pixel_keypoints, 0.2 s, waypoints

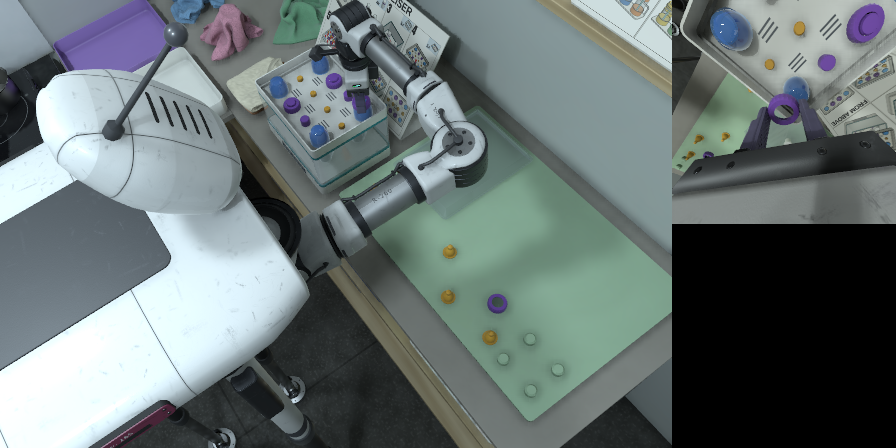R 57 -280 1347, 13 49 86, 0 -87 50, 41. Base. Camera 1261, -12 -49 -86

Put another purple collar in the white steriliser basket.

R503229542509298542509273537 B500500500
